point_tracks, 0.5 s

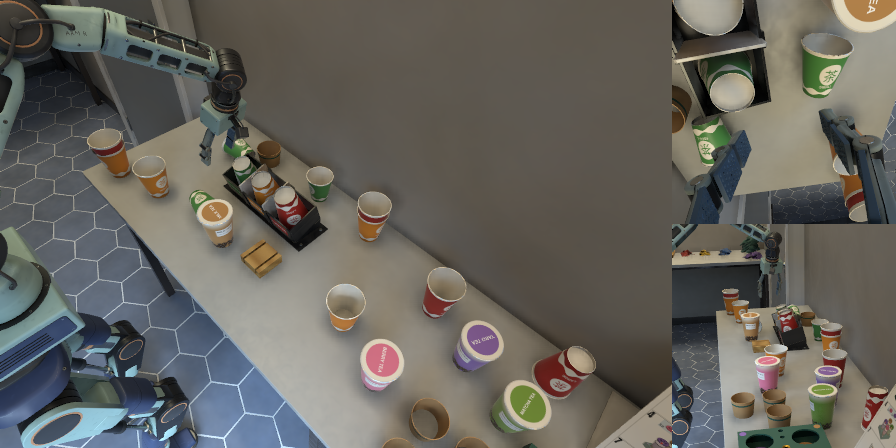R -321 -202 1057, -33 44 83, -56 62 -55, 78. Base. Camera 915, 6 -63 -78
0: (221.4, 119.8, 0.957)
1: (230.3, 140.1, 1.084)
2: (204.2, 158.4, 1.030)
base: (0.000, 0.000, 0.000)

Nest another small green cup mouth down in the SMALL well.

0: (191.2, 112.8, 0.971)
1: (214.4, 144.3, 1.087)
2: (182.6, 159.4, 1.030)
